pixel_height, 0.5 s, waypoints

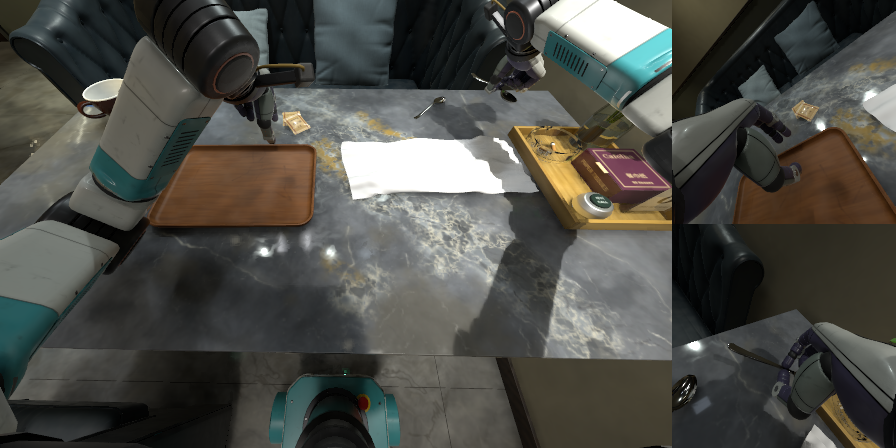R 402 308 584, -9 98 19, 91 0 42, 0, tips 18 38 104, 20 55 103, 7 32 73, -8 29 66, -17 31 59. L -124 259 378, -2 99 14, 15 14 -98, 40, tips 15 -20 122, 24 -75 123, 6 -75 123, -9 -31 78, -18 -33 71. Camera 374, 0 85 53, 100 0 0

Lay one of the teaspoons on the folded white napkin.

R487103069498459498500t501503498i501496498m500500501r500500498l501499502 L269124116500500500501t500500500i500500500m500500500r500500500l501500501
